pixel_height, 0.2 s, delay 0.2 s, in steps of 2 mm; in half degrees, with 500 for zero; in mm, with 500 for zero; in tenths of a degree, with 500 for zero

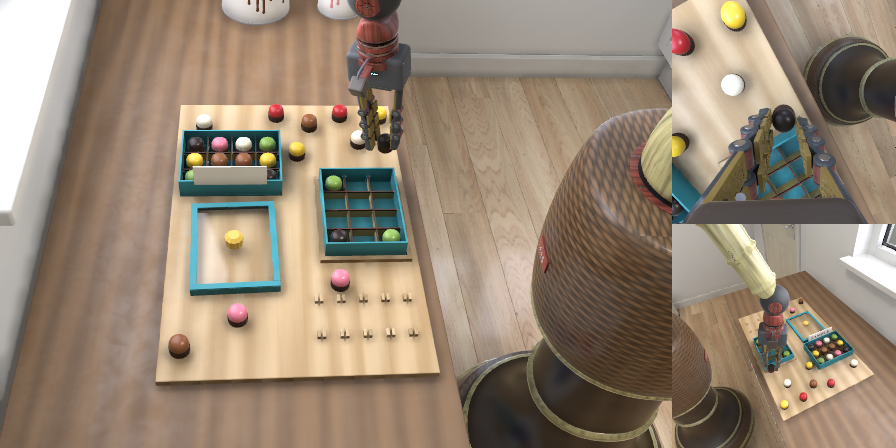R 140 847 983, 16 99 1, 92 -15 -37, 27. Base. Camera 1722, 5 74 67, 100 -7 0

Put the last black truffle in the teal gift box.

R381149439493465490498 B500500500
